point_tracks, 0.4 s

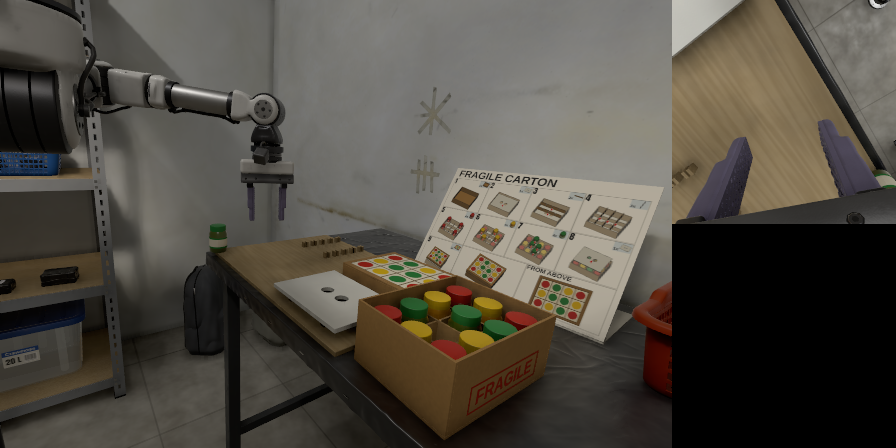R -156 -21 762, -5 97 22, -96 1 -29, 54. Base. Camera 302, 6 -97 -22
0: (266.2, 159.7, 0.736)
1: (282.1, 213.7, 0.772)
2: (248.9, 213.8, 0.751)
base: (0.000, 0.000, 0.000)

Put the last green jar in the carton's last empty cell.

0: (238.6, 157.9, 0.799)
1: (254.3, 208.5, 0.827)
2: (223.7, 207.1, 0.823)
